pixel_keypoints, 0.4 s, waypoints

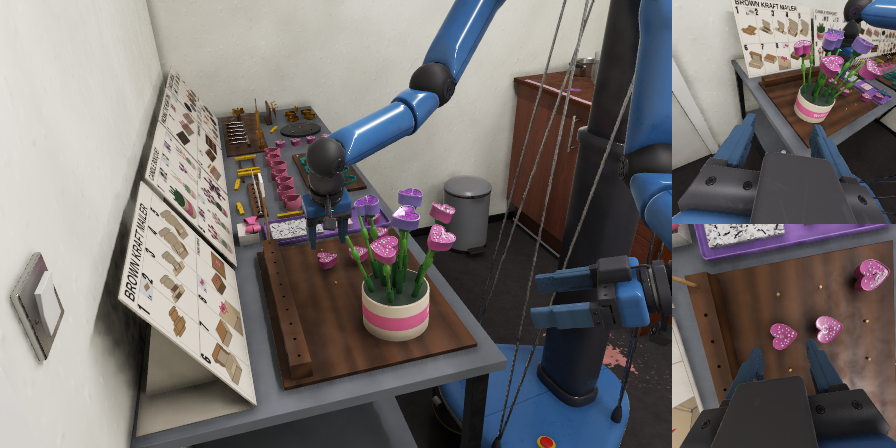R -20 32 1116, 0 71 70, 96 -19 19, 57. L 295 108 715, -83 19 52, 39 -46 80, 73. Base. Camera 660, -6 -88 -48

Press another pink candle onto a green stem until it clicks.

R491471514474534514508525513 L802597500 B500500500
